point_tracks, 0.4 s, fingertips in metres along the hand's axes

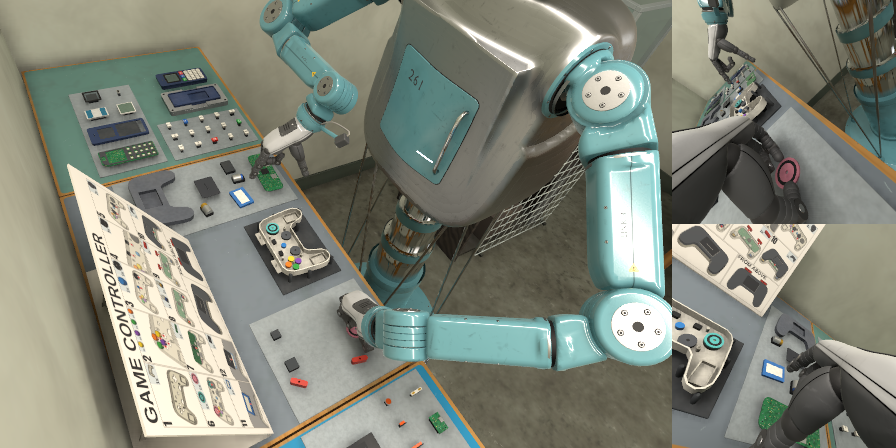R -127 -113 979, -15 64 75, -96 8 -26, 72, tips 15 -12 123, 15 105 124, 6 44 74. L 34 203 841, -15 63 76, 49 71 -50, 18, tips 17 -22 107, 17 -68 108, 6 -43 74. Base. Camera 756, 15 -64 -76
0: (281.2, 128.9, 0.889)
1: (298.4, 171.2, 0.992)
2: (257.3, 173.3, 0.967)
3 thumb: (0.015, -0.012, 0.123)
4 index: (0.015, 0.105, 0.124)
5 middle: (0.006, 0.044, 0.074)
10: (365.5, 297.3, 0.750)
11: (358.0, 337.5, 0.832)
12: (347.8, 320.8, 0.851)
13 thumb: (0.017, -0.022, 0.107)
14 index: (0.017, -0.068, 0.108)
15 middle: (0.006, -0.043, 0.074)
base: (0.000, 0.000, 0.000)

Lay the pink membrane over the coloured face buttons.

0: (281.2, 128.8, 0.889)
1: (298.4, 171.1, 0.991)
2: (257.2, 173.3, 0.967)
4 index: (0.015, 0.106, 0.124)
10: (368.9, 288.9, 0.730)
11: (360.3, 330.1, 0.812)
12: (350.8, 314.7, 0.830)
13 thumb: (0.017, -0.025, 0.105)
14 index: (0.017, -0.066, 0.107)
15 middle: (0.006, -0.043, 0.070)
